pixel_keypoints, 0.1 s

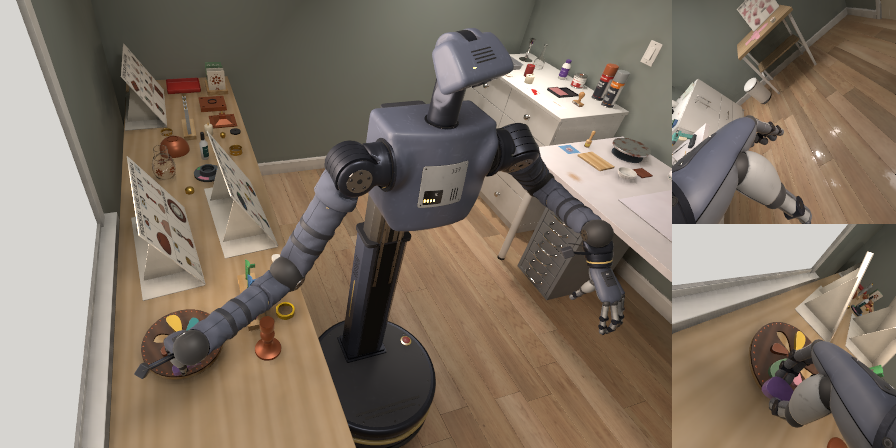R -393 356 1130, -7 76 65, -58 -56 59, 24, tips 15 26 125, 24 66 125, 7 65 125, -10 42 58, -22 41 52. L 684 240 1209, -7 76 65, -32 -64 70, 96, tips 15 12 123, 21 -106 124, 4 -106 125, -13 -107 122, -28 -104 102. Base. Camera 1890, 7 -76 -65

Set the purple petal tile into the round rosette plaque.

R328654520337703522335689516t501508498i500496499m499498499r500500500l500500500 L770586500 B500500500
